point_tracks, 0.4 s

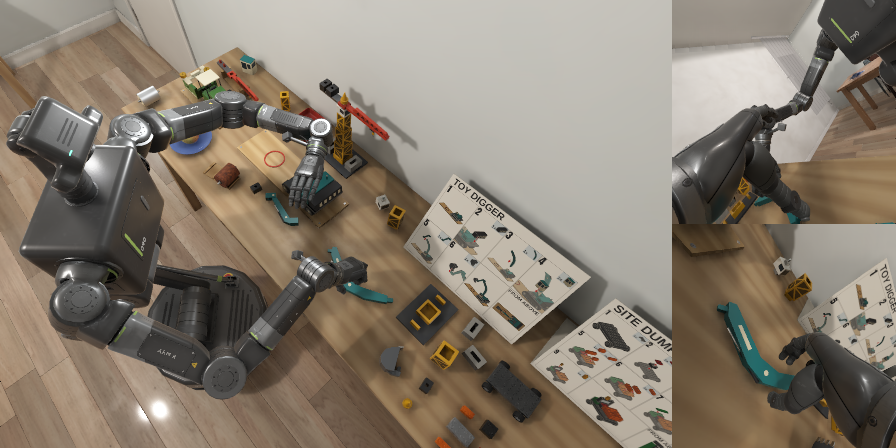R 45 173 1148, 18 63 76, 68 -63 37, 53, tips 15 13 124, 24 81 126, 6 81 125, -10 40 67, -21 39 60. L -106 -67 1136, -16 95 28, 16 -25 95, 96, tips 15 28 114, 21 -122 114, 4 -122 115, -13 -123 111, -28 -117 93. Base. Camera 1138, 0 -49 -87
0: (343.6, 258.8, 1.057)
1: (341.9, 290.0, 1.134)
2: (358.4, 273.0, 1.161)
3: (0.015, 0.013, 0.124)
4: (0.024, 0.081, 0.126)
5: (0.006, 0.081, 0.125)
6: (-0.010, 0.040, 0.067)
7: (-0.021, 0.039, 0.060)
10: (304.4, 159.5, 1.103)
11: (303.5, 196.5, 1.191)
12: (293.6, 204.1, 1.081)
13: (0.015, 0.028, 0.114)
14: (0.021, -0.122, 0.114)
15: (0.004, -0.122, 0.115)
16: (-0.013, -0.123, 0.111)
17: (-0.028, -0.117, 0.093)
base: (0.000, 0.000, 0.000)

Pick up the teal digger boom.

0: (343.6, 260.3, 1.063)
1: (342.1, 291.4, 1.140)
2: (358.4, 274.4, 1.167)
3: (0.015, 0.012, 0.124)
6: (-0.010, 0.041, 0.066)
7: (-0.021, 0.039, 0.059)
10: (304.3, 159.5, 1.103)
11: (303.4, 196.4, 1.191)
12: (293.5, 204.1, 1.081)
13: (0.015, 0.029, 0.114)
16: (-0.013, -0.122, 0.112)
17: (-0.029, -0.119, 0.090)
